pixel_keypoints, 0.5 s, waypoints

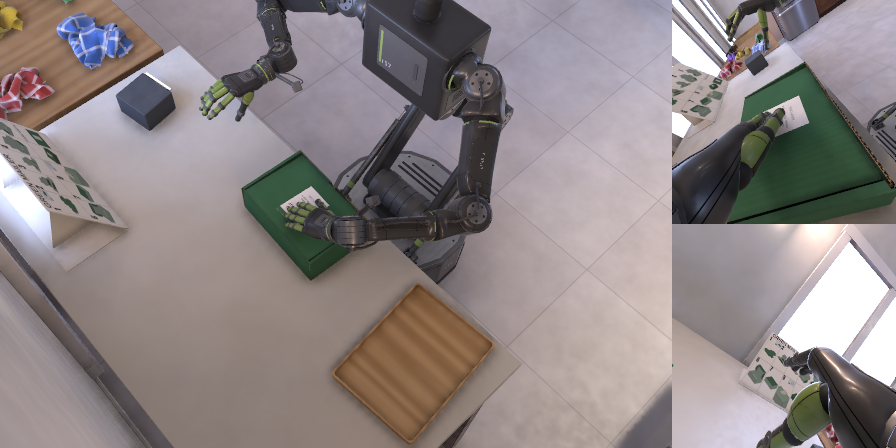R -294 -284 1945, -55 75 38, -53 4 -85, 96, tips 15 -12 123, 21 105 125, 4 107 125, -13 107 122, -28 105 102. L -29 24 1890, 3 41 91, 76 59 -28, 30, tips 55 -104 75, 27 -143 97, 2 -154 101, -18 -146 97, -40 -123 85. Base. Camera 2506, 1 -50 -87

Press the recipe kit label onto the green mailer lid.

R411283500402340500373336500t500500500i500502499m500500500r500499500l501500500 L480490502489525502479515500t500500500i500501500m494513512r498503503l500501501 B500500500
